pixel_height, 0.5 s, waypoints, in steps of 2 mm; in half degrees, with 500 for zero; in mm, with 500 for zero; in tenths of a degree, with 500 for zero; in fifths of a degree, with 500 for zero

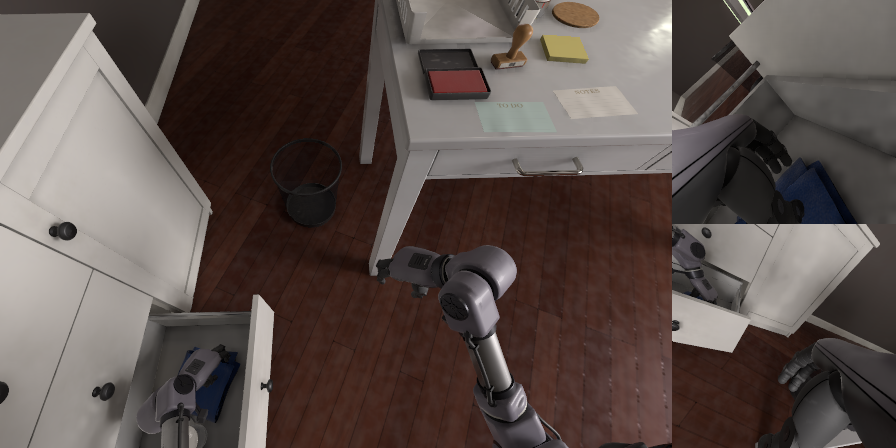R 142 658 195, 0 100 0, -87 0 50, 60, tips 15 9 125, 24 84 125, 5 84 125, -11 40 66, -27 37 60. L -345 981 42, -1 100 -1, -33 -1 -94, 39, tips 15 -20 124, 23 -73 125, 5 -74 125, -11 -40 66, -27 -38 60. Base. Head -20 62. Camera 1145, 0 88 47, 100 0 0

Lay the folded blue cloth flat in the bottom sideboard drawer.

R398284243500500500499t500500500i500501500m500501499r500500500l500500500 L221368068502500503501t500500500i500501500m500501500r500500500l500500501 B500500500
